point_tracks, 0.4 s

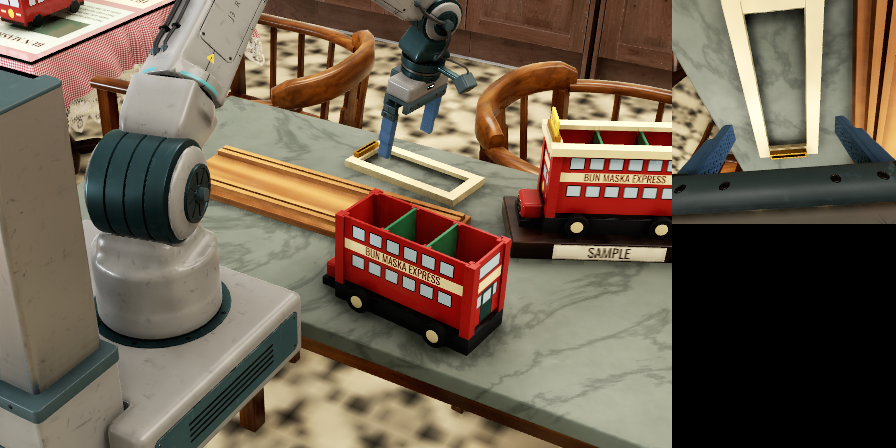R 117 -143 1611, -14 79 60, -63 40 -67, 110. Base. Camera 774, 1 -86 -52
0: (419.3, 71.8, 1.539)
1: (427.9, 123.1, 1.654)
2: (382.3, 149.8, 1.567)
base: (0.000, 0.000, 0.000)

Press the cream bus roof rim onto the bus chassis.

0: (418.6, 82.0, 1.547)
1: (427.2, 132.3, 1.662)
2: (381.9, 159.4, 1.575)
